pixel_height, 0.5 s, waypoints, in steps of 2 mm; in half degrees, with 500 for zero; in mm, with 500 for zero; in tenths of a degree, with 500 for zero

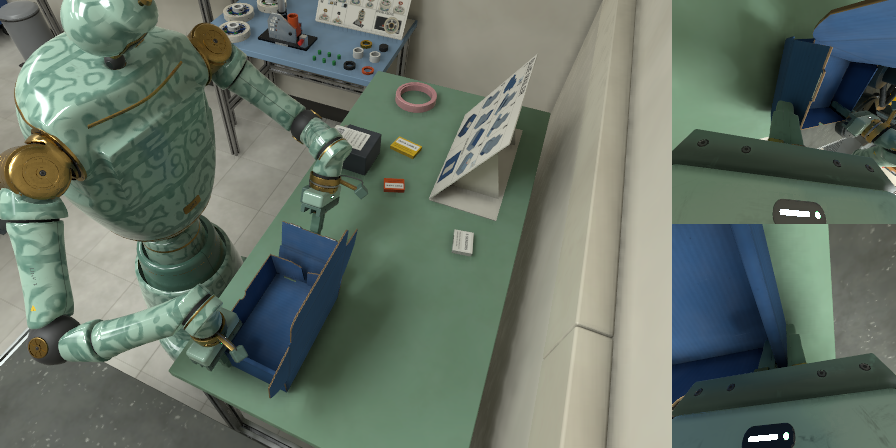R -238 920 366, 8 100 -3, -43 0 -90, 9. L -54 818 617, -18 86 -47, -37 -50 -78, 0. Base. Camera 1726, 0 78 62, 100 1 0

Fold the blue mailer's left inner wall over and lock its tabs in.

R227357403500500500491 L307246456515500493501 B500500500
